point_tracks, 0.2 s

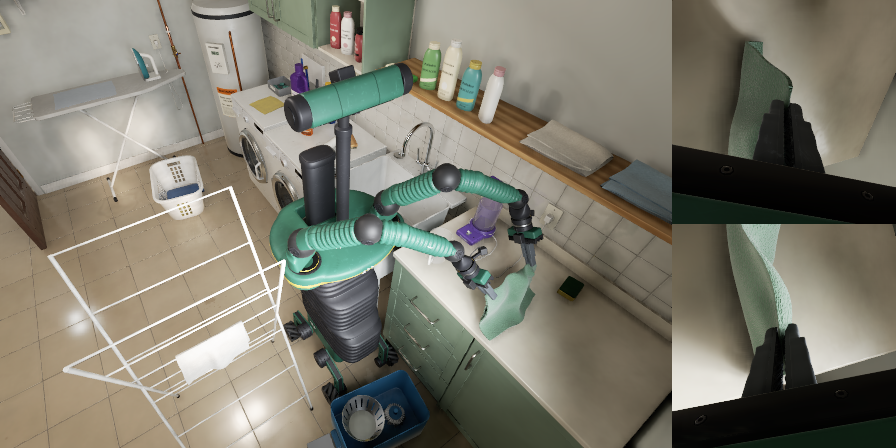R 561 257 1322, 66 64 40, 45 10 -89, 6. L 743 146 1398, 33 91 26, 45 9 -89, 4. Base. Camera 2173, -1 -70 -72
0: (473.6, 274.8, 1.273)
1: (487.5, 293.1, 1.333)
2: (493.3, 295.1, 1.310)
10: (523.7, 232.9, 1.366)
11: (532.7, 261.8, 1.387)
12: (526.8, 260.6, 1.409)
base: (0.000, 0.000, 0.000)

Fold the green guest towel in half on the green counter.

0: (466.4, 275.2, 1.308)
1: (478.9, 292.7, 1.372)
2: (484.3, 294.7, 1.351)
10: (514.3, 234.2, 1.406)
11: (521.2, 262.0, 1.434)
12: (516.6, 260.8, 1.451)
